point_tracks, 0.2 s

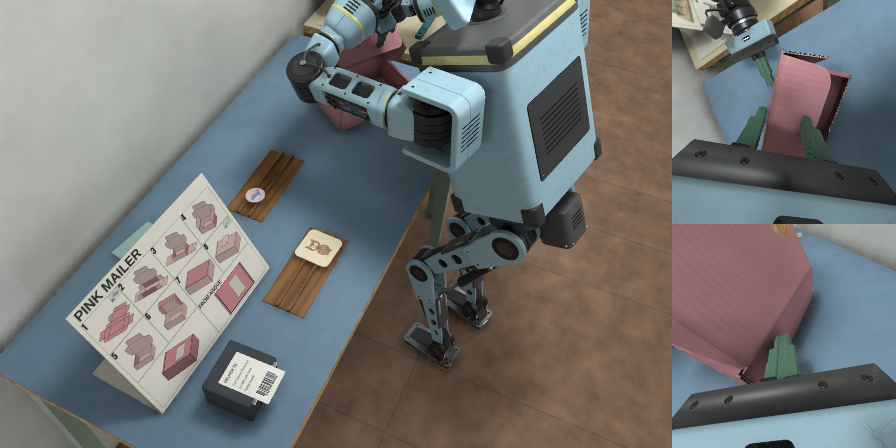R 94 -517 1959, -46 87 -19, -86 -39 33, 0. L 112 -537 1761, -2 29 96, 46 85 -25, 47. Base. Camera 2041, 0 -64 -77
0: (381.6, 29.4, 1.982)
1: (367.4, 60.9, 1.956)
2: (361.8, 59.0, 1.963)
10: (377.8, 8.2, 1.646)
11: (380.0, 43.6, 1.752)
12: (368.7, 25.3, 1.769)
base: (0.000, 0.000, 0.000)

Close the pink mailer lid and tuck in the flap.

0: (381.6, 29.4, 1.983)
1: (367.4, 60.8, 1.956)
2: (361.8, 58.9, 1.963)
10: (378.3, 9.9, 1.649)
11: (380.3, 45.1, 1.755)
12: (368.9, 26.6, 1.772)
